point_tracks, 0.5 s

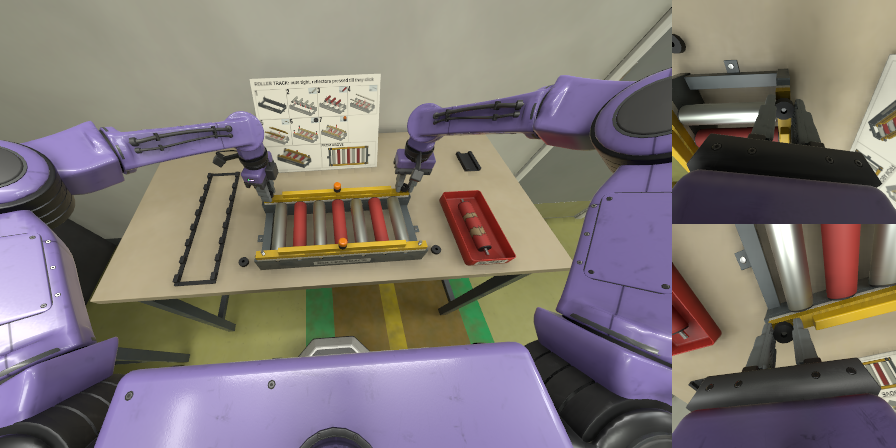R 208 -114 682, 0 54 84, -100 -3 2, 27. L -202 -90 666, 0 54 84, 15 -83 53, 25. Base. Head -4 57. Camera 613, 0 -54 -84
0: (415.4, 154.2, 0.581)
1: (411.1, 185.7, 0.682)
2: (395.6, 185.3, 0.683)
10: (255.2, 161.6, 0.564)
11: (269.5, 187.0, 0.678)
12: (264.7, 198.6, 0.654)
base: (0.000, 0.000, 0.000)
head: (-0.065, 1.000)

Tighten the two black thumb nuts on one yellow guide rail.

0: (415.1, 154.2, 0.581)
1: (404.9, 187.9, 0.678)
2: (401.7, 183.2, 0.688)
10: (255.1, 161.5, 0.565)
11: (270.6, 192.1, 0.667)
12: (263.8, 193.1, 0.665)
